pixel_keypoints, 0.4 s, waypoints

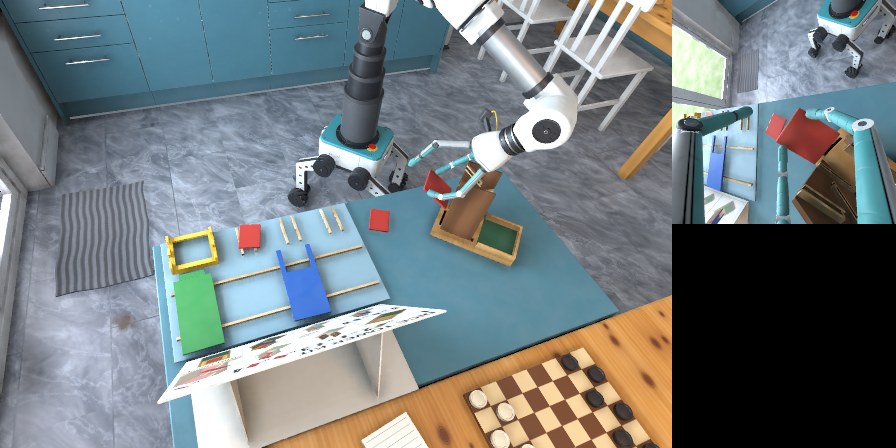R 225 -108 971, -58 27 77, 74 56 37, 80, tips 0 -60 200, 42 20 200, -29 15 200. Base. Camera 1572, 7 -62 -78

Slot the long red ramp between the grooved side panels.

R635403502582416505605448499t500501499i488497499m511499498 B500500500
